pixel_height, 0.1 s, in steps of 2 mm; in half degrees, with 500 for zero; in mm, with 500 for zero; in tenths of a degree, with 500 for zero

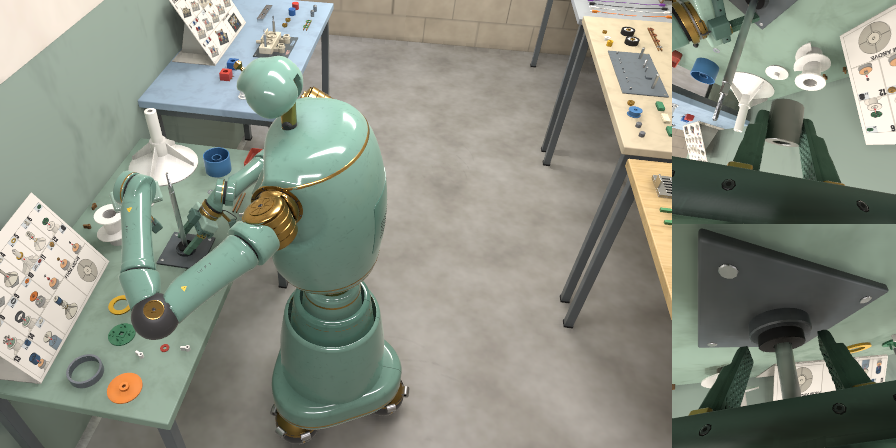R -460 1233 1225, -64 71 -31, 43 0 -90, 66. L -499 940 1079, -31 71 64, -90 0 -43, 30. Base. Camera 1992, 0 69 73, 100 0 0

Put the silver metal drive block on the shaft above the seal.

R188237386500500500500 L137199526500499500490 B500500500
